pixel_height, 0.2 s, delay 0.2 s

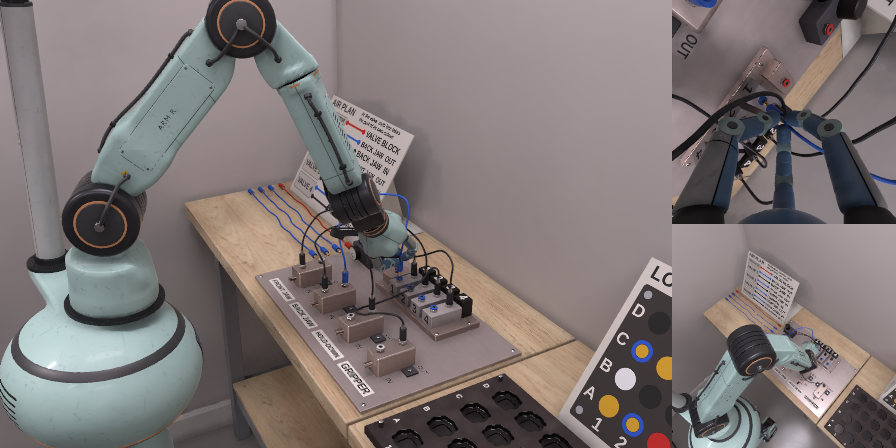R 116 648 1179, 36 75 55, 59 -65 49, 8, tips 0 -14 146, 9 5 147, -10 5 147. Camera 755, -1 44 90, 100 2 0

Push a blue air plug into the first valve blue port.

R397255105500500500499t500500500i499500499m501500500
